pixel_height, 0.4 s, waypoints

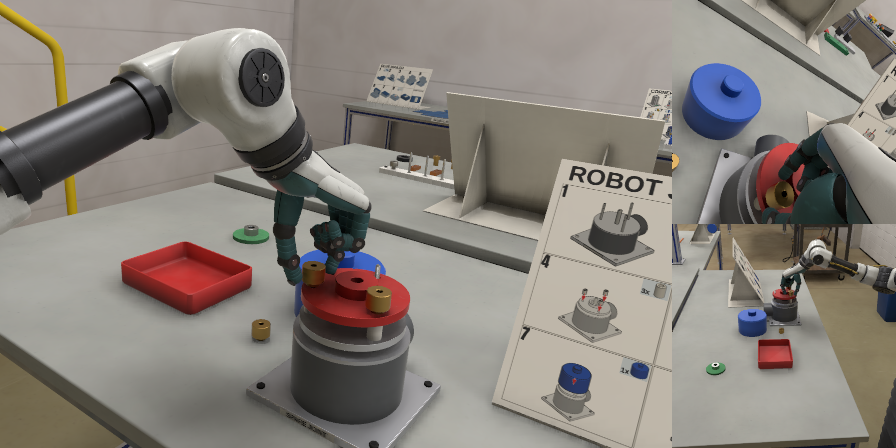R -6 234 525, 1 100 1, 78 -1 63, 18, tips 15 24 124, 15 70 125, 7 44 74, -10 40 66, -21 39 60. Base. Camera 387, 3 33 94, 100 -8 0

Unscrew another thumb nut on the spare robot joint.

R312266152500500500492t500505500i500495500m500499500r500500500l501500500 B500500500
